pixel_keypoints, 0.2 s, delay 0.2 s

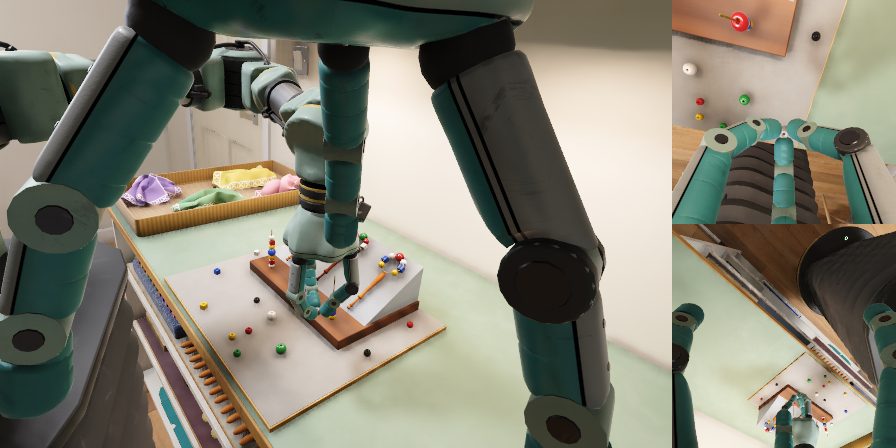R -9 33 141, -7 91 41, -79 -30 54, 142, tips 0 -82 147, 71 41 147, -71 41 147. L -26 112 541, -7 91 41, 99 12 -11, 7, tips 0 12 146, 10 -6 146, -10 -6 146. Base. Camera 448, 7 -91 -41

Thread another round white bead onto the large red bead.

R498086502i500500500 L501449606502562597489560596t500498500i497501499m503502499 B500500500
